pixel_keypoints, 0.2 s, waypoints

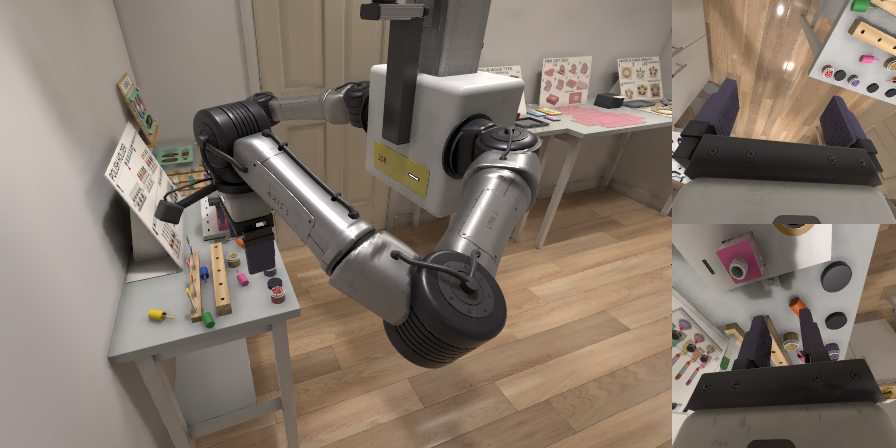R -299 -20 1001, 3 89 45, 97 -14 22, 34. L -131 31 542, 0 85 53, -47 -47 74, 94. Base. Camera 601, 0 -85 -53

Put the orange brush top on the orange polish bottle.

R389432498388496488407488501 L403421500 B500500500
